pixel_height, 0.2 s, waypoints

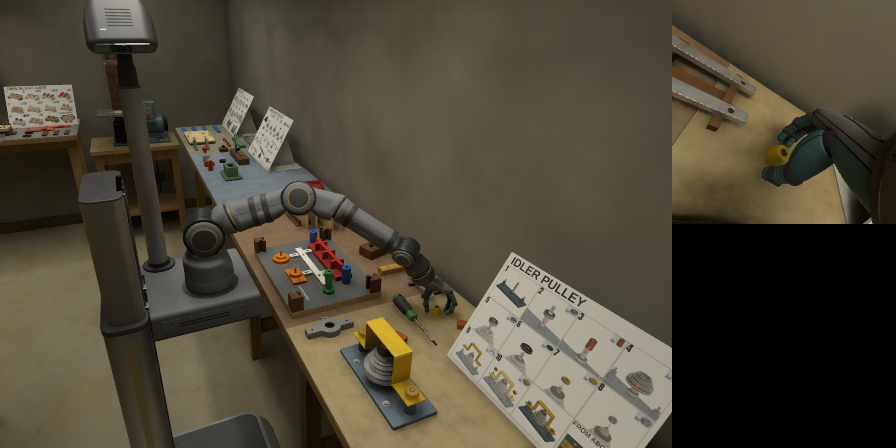R 301 749 1055, 0 100 0, 100 0 -1, 40, tips 12 13 105, 18 65 106, 3 66 106. Base. Camera 765, 1 42 91, 100 -2 0

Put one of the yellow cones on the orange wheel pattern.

R436308015500500500492t501505500i500495500m500495500
